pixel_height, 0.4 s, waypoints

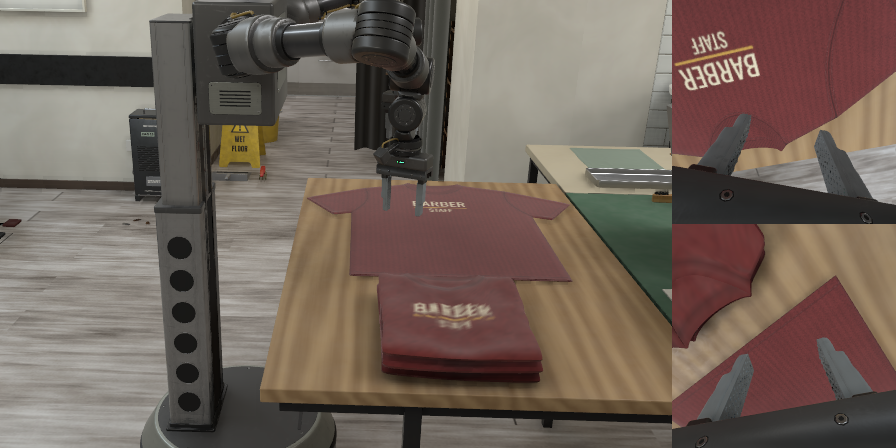R 152 528 1511, 0 100 0, -89 0 45, 64. L 194 506 2067, 0 100 0, -89 0 45, 64. Base. Camera 695, 1 35 94, 100 -2 0

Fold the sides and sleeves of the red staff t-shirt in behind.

R398227114501466500495 L391152122500466500495 B500500500
